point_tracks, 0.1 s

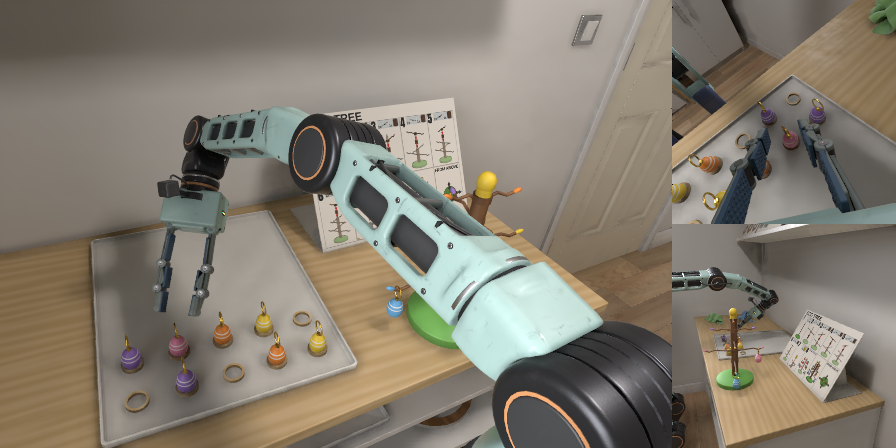R -255 125 775, -12 97 -20, -99 -11 4, 44. Base. Camera 1424, 7 -82 -57
0: (191.4, 227.7, 0.799)
1: (197.6, 302.1, 0.774)
2: (158.8, 297.4, 0.777)
base: (0.000, 0.000, 0.000)

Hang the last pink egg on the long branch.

0: (191.9, 241.3, 0.808)
1: (197.9, 315.3, 0.783)
2: (159.6, 310.6, 0.785)
